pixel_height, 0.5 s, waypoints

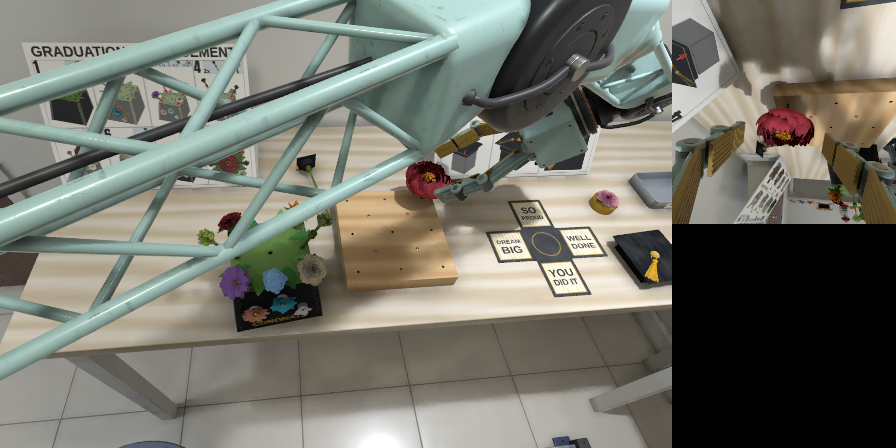R 260 547 564, -71 70 10, -14 -1 -99, 121. Base. Camera 671, 5 80 60, 100 -6 0

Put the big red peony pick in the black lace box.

R431176103499500499500 B500500500
